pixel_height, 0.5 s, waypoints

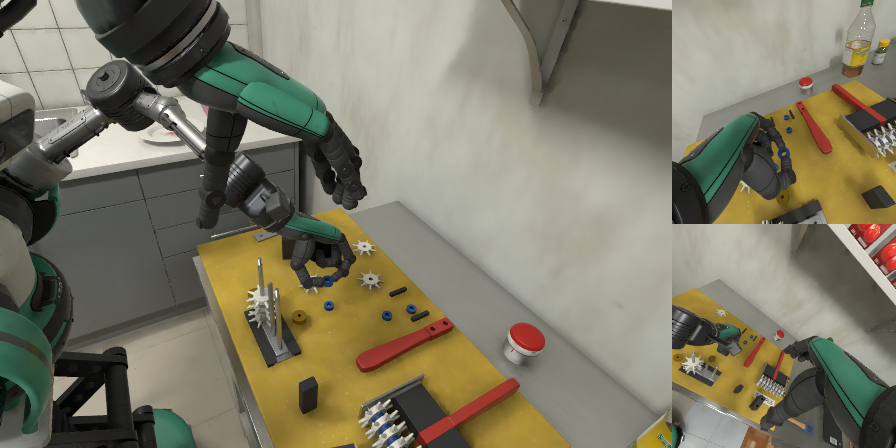R -43 178 275, 0 100 0, 87 0 49, 96, tips 15 -12 123, 21 106 124, 4 106 125, -13 107 122, -28 104 102. L 12 438 428, 19 93 -33, -87 1 -49, 6, tips 18 -32 106, 18 -60 108, 6 -45 65, -10 -41 58, -22 -41 53. Base. Camera 613, 3 59 81, 100 -6 0

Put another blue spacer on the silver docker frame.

R274198435500500500500 L263257213500501501494t500495497i502506497m500500499r499498498l500500499 B500500500
